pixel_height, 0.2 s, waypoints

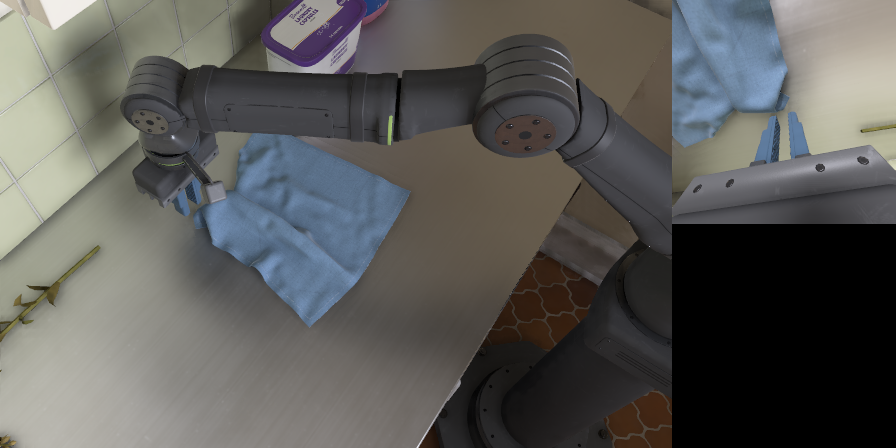R -173 770 489, 0 100 1, -56 0 -83, 15. Camera 812, 5 86 51, 100 -5 0

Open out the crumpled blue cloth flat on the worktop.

R187192063499512500509
